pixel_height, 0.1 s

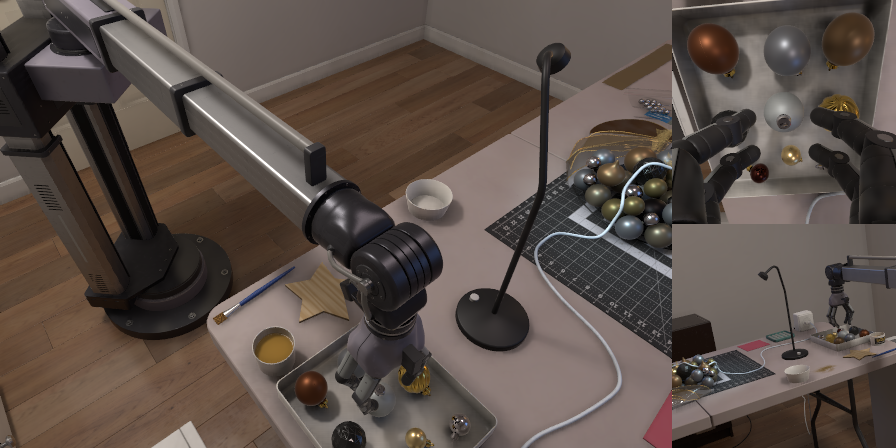R 57 610 306, 0 100 0, 81 0 58, 45, tips 18 -31 146, 18 31 147, -18 31 147, -18 -30 147. Camera 701, -1 71 71, 100 1 0

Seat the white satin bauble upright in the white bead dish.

R381381085500500500501t500500500i500500500m500500500r500500500
